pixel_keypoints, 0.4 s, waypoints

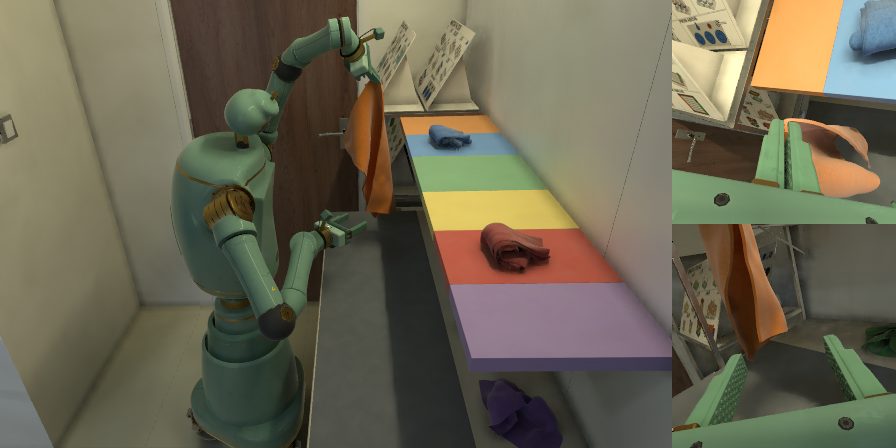R 57 -8 1554, 72 -36 59, 69 33 -64, 70. L 119 -439 1483, 53 35 78, 4 90 -43, 3. Base. Camera 1767, -3 -87 -49

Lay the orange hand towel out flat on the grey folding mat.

R492506525511480521528493525 L519245500539288499538275501
